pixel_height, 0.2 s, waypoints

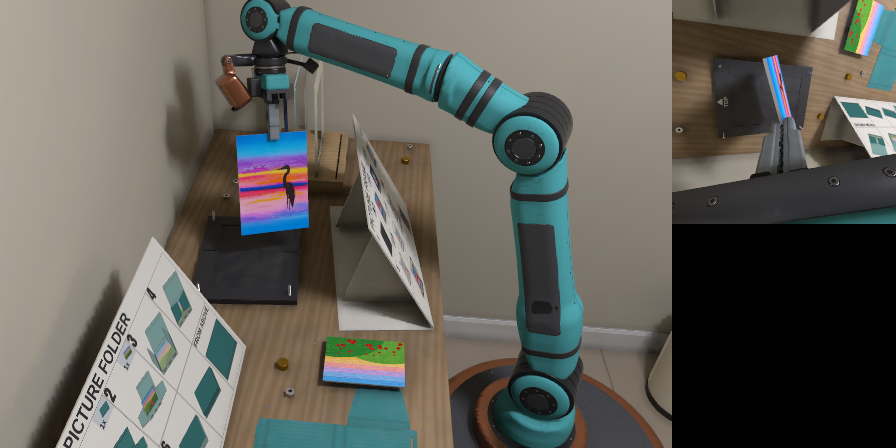R -99 704 1201, 6 94 -35, 33 -35 -88, 2. Base. Camera 1001, 3 61 79, 100 -4 0

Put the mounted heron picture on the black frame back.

R255160267495528495498 B500500500
